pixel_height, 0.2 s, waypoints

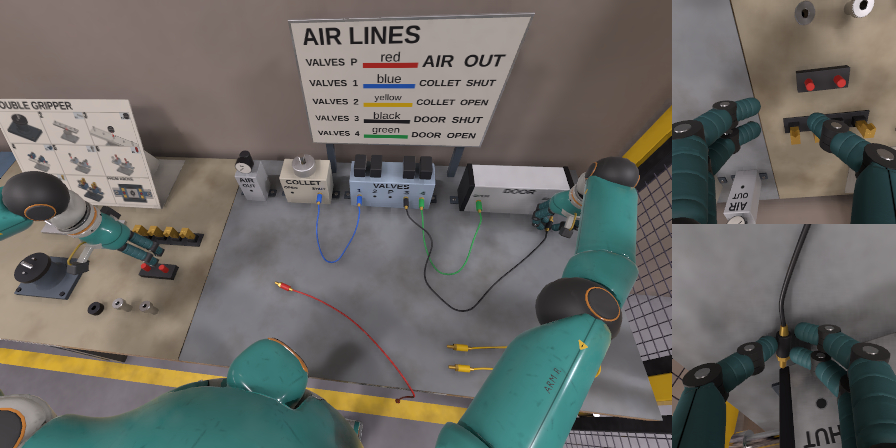R 471 713 415, 7 98 17, -89 -2 46, 12, tips 0 -14 145, 12 17 147, -12 12 147. L -458 568 302, 2 100 10, -96 0 29, 40, tips 0 29 145, 12 -28 147, -12 -28 146. Base. Camera 732, -7 85 53, 100 8 0

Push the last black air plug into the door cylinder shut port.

R550224017500500500492t500502500i500495500m500495500 L141253164500500500499t500500500i500499500m500500500 B500500500
